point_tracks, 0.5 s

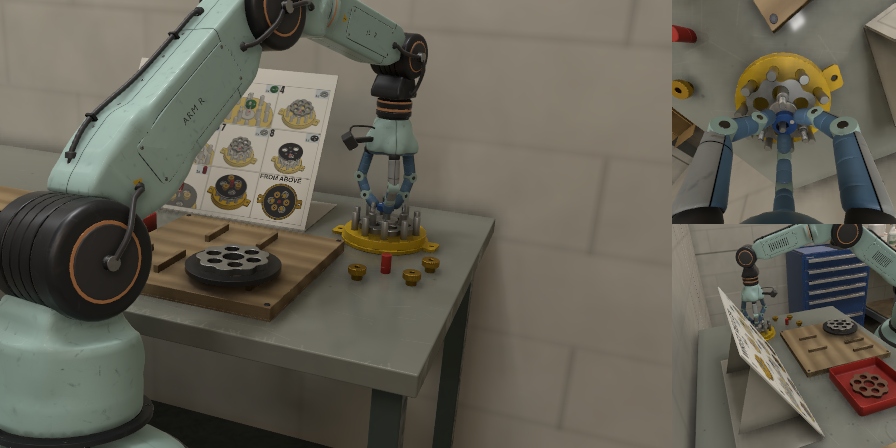R 87 -37 1235, -6 95 31, -9 -31 95, 25, tips 0 -20 146, 18 11 146, -18 11 146. Base. Camera 409, 6 -95 -31
0: (390.9, 133.2, 1.198)
1: (387.4, 205.2, 1.213)
2: (383.2, 197.9, 1.256)
3: (0.000, -0.020, 0.146)
4: (0.018, 0.011, 0.146)
5: (-0.018, 0.011, 0.146)
base: (0.000, 0.000, 0.000)

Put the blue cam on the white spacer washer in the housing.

0: (390.1, 136.8, 1.199)
1: (386.6, 207.4, 1.222)
2: (383.7, 202.3, 1.251)
3: (0.000, -0.011, 0.143)
4: (0.008, 0.005, 0.141)
5: (-0.008, 0.005, 0.142)
